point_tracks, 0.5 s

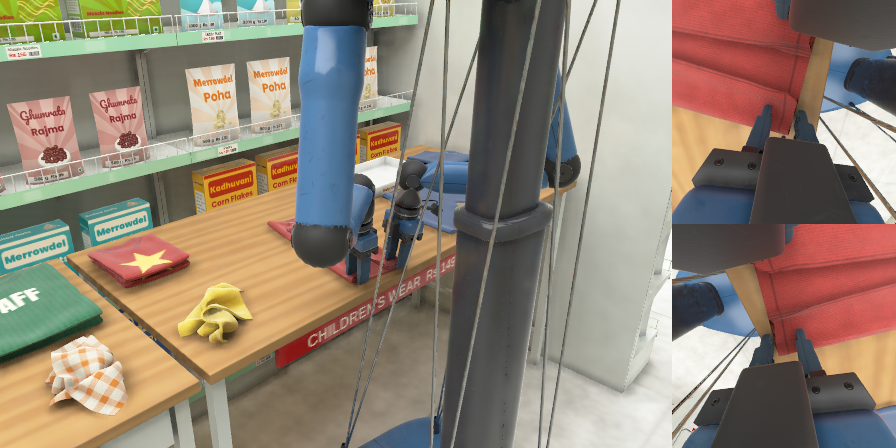R 150 88 1386, -12 89 44, -56 -43 71, 34. L 51 118 1324, 2 85 52, 58 42 -70, 34. Base. Camera 1454, -1 -92 -40
0: (403.8, 215.1, 1.333)
1: (402.3, 263.6, 1.367)
2: (388.4, 253.4, 1.405)
10: (356.4, 229.9, 1.261)
11: (363.5, 278.1, 1.305)
12: (349.6, 267.2, 1.343)
base: (0.000, 0.000, 0.000)

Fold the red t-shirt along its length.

0: (403.4, 216.3, 1.336)
1: (400.6, 263.8, 1.372)
2: (389.0, 255.2, 1.404)
10: (356.2, 230.8, 1.263)
11: (362.2, 278.1, 1.310)
12: (350.4, 268.7, 1.342)
base: (0.000, 0.000, 0.001)
